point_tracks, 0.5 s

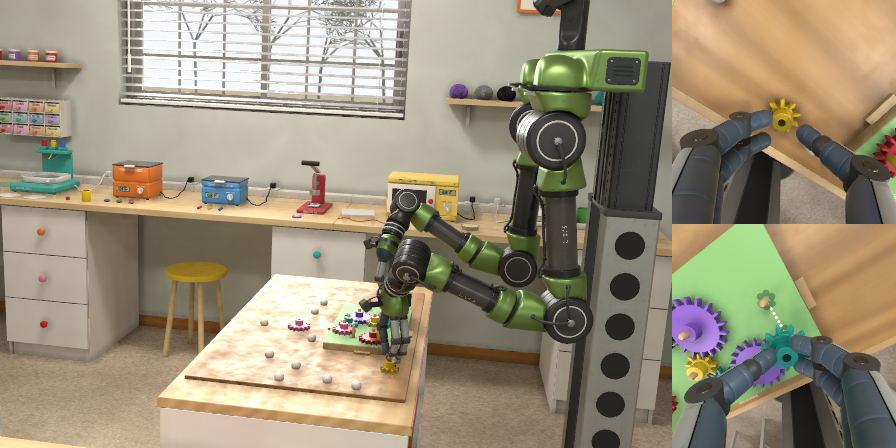R 140 177 2093, -4 98 20, 57 -14 81, 12, tips 0 -15 145, 12 13 146, -12 15 147. L 122 285 1730, -5 98 20, -38 -20 90, 22, tips 0 20 146, 12 -19 147, -12 -19 147. Base. Camera 1434, 4 -98 -20
0: (388.7, 245.2, 2.069)
1: (383.3, 289.3, 2.080)
2: (389.3, 286.9, 2.106)
3: (0.000, -0.015, 0.145)
4: (0.012, 0.013, 0.146)
5: (-0.012, 0.015, 0.147)
10: (392.5, 298.3, 1.707)
11: (385.2, 346.2, 1.749)
12: (393.4, 352.6, 1.712)
13: (0.000, 0.020, 0.146)
14: (0.012, -0.019, 0.147)
15: (-0.012, -0.019, 0.147)
base: (0.000, 0.000, 0.000)

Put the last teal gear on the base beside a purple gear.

0: (388.8, 249.4, 2.072)
1: (384.1, 292.9, 2.088)
2: (388.0, 291.4, 2.104)
3: (0.000, -0.009, 0.143)
4: (0.012, 0.009, 0.145)
5: (-0.012, 0.010, 0.145)
10: (392.1, 302.8, 1.709)
11: (384.3, 350.1, 1.755)
12: (393.6, 357.6, 1.712)
13: (0.000, 0.023, 0.146)
14: (0.012, -0.022, 0.147)
15: (-0.012, -0.022, 0.147)
